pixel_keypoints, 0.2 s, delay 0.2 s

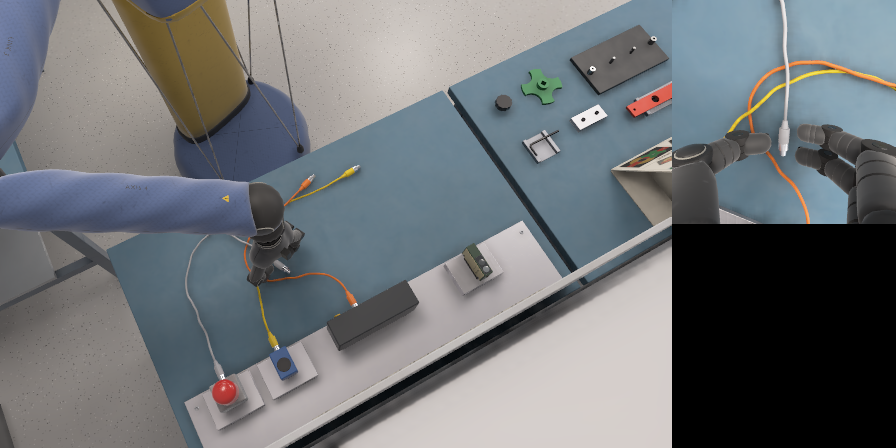R -139 86 1286, -1 34 94, 58 -76 28, 28, tips 0 -26 158, 15 24 160, -15 24 160. Camera 1274, 1 -34 -94

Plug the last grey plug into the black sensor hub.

R435530503435564503445544502t500500500i500500500m500501500
